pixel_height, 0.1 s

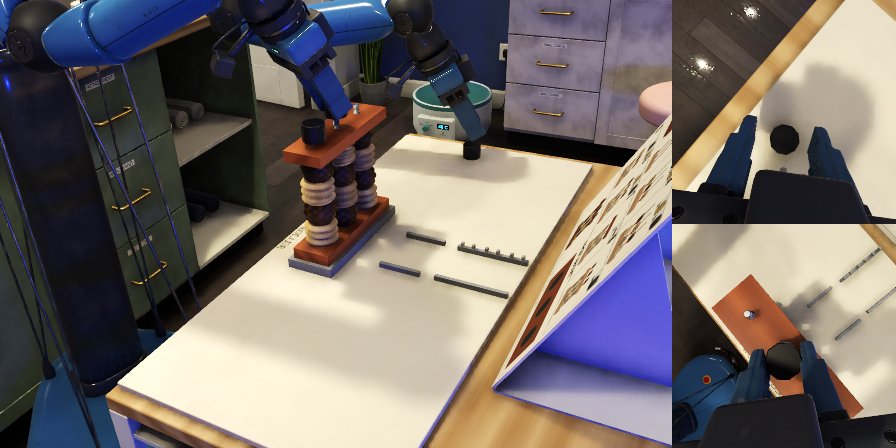R -29 336 898, 40 89 23, 49 0 -87, 30. L 201 492 1158, 47 88 -1, -1 0 -100, 48. Base. Camera 559, -4 50 86, 100 7 0

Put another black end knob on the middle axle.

R331103220500500501470 L472124067 B500500500
